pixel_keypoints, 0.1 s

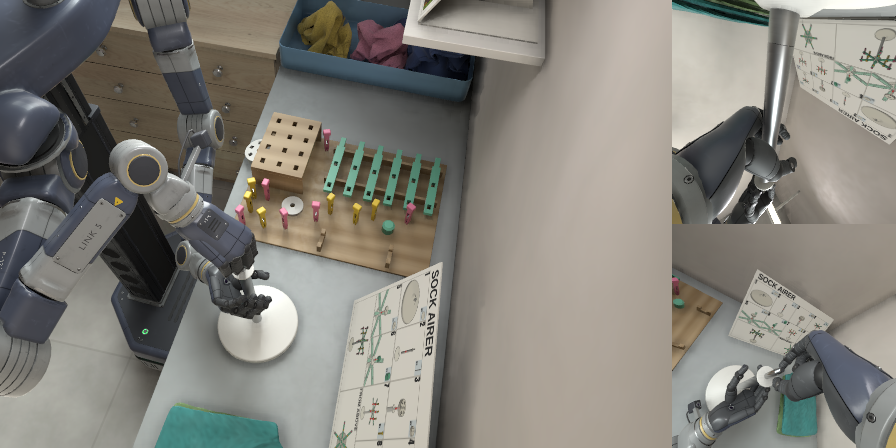R -168 56 864, -3 50 86, 90 38 -19, 6, tips 15 32 125, 15 62 125, 6 44 74, -10 40 66, -21 39 60. L -140 124 984, 77 -27 -58, -5 -93 37, 29, tips 15 -25 124, 21 -69 125, 4 -69 125, -13 -69 122, -27 -72 109. Base. Camera 1893, 3 -51 -86

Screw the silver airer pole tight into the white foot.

R389493501392544499409549502t500500500i500501500m500500500r500500500l500500499 L388611500427574501427615499t500500500i500500500m500500500r500500500l500500500 B500500500
